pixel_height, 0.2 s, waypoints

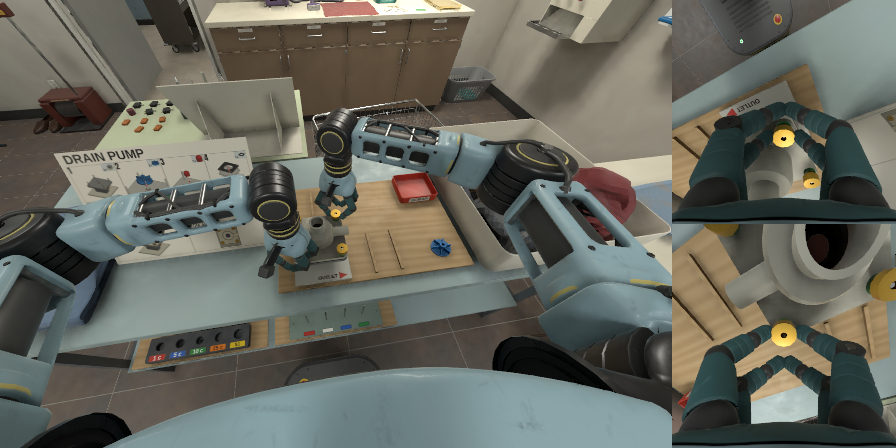R 4 464 381, 0 100 0, -96 0 30, 21, tips 19 -18 130, 19 18 131, -19 6 126, -19 -6 126. L -94 463 228, 0 100 0, -95 -1 30, 0, tips 19 7 128, 19 -5 127, -19 -18 131, -19 18 131. Base. Head -9 54. Camera 584, 0 82 58, 100 0 0

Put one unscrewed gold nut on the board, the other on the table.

R333207121500439500485t500513495i500480492m500493497r500507497 L298259121500440500500t500495498i500509496m500520492r500480492 B500500500
